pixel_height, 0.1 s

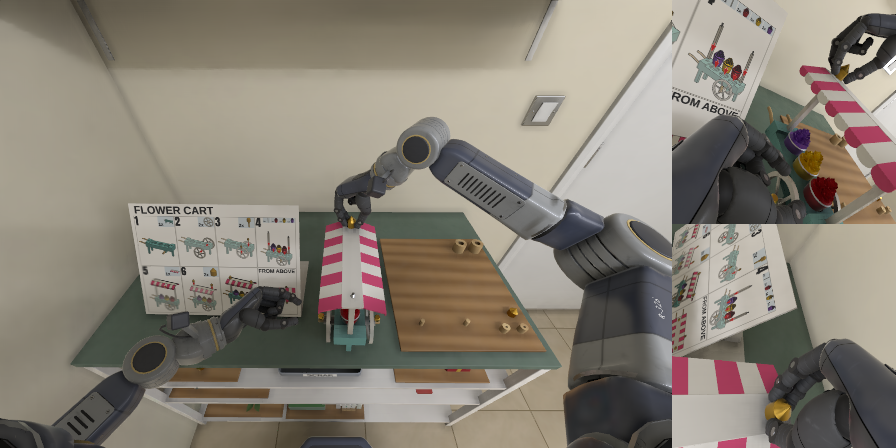R 36 357 413, 1 100 0, -83 0 55, 12, tips 14 32 124, 24 60 125, 6 59 125, -10 43 56, -22 42 51. L -89 459 246, 97 26 -2, -2 0 -100, 14, tips 15 -26 124, 15 -68 126, 7 -44 74, -10 -40 66, -22 -40 59. Base. Head 0 41. Camera 609, 0 66 75, 100 0 0

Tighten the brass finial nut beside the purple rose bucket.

R350221252500518500488t502510497i499495498m500496498r500500499l500500500 L292310149500500500501t500500500i500500500m499500500r500500500l500500500 B500500500
